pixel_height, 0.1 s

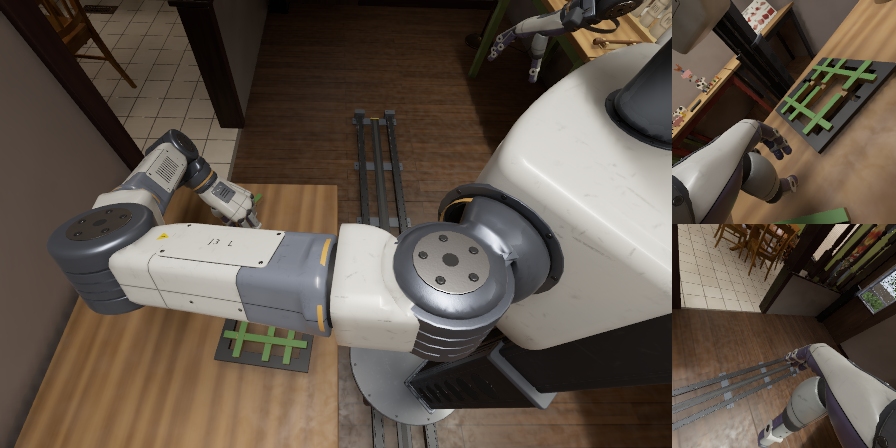R 457 455 741, 0 100 0, -64 0 77, 96, tips 15 -12 123, 21 106 124, 4 106 125, -13 107 122, -28 104 102. L -208 651 372, 2 100 -1, -92 3 39, 29, tips 15 -25 125, 24 -69 125, 6 -69 125, -10 -41 65, -22 -39 58. Base. Camera 733, 3 86 51, 100 -3 0

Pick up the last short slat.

R512065279500500500500 L239212076501511501499t500500500i500499500m500500500r500500501l501500501 B500500500
